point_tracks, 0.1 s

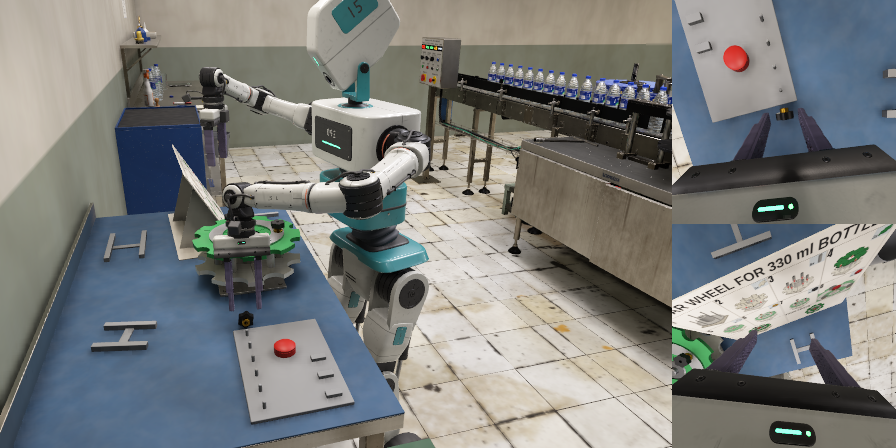R -391 -217 1727, -1 93 37, 15 -37 92, 98. L -216 191 1243, 3 99 12, -99 5 -16, 52. Base. Camera 699, 1 -93 -37
0: (213.8, 120.9, 1.682)
1: (209.9, 162.0, 1.672)
2: (222.7, 152.9, 1.781)
10: (241.5, 253.6, 1.229)
11: (229.0, 304.5, 1.238)
12: (259.6, 302.1, 1.249)
base: (0.000, 0.000, 0.000)

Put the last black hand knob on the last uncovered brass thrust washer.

0: (213.8, 120.9, 1.681)
1: (209.9, 161.9, 1.672)
2: (222.7, 152.9, 1.781)
10: (241.6, 260.9, 1.236)
11: (229.1, 311.4, 1.244)
12: (259.5, 309.0, 1.256)
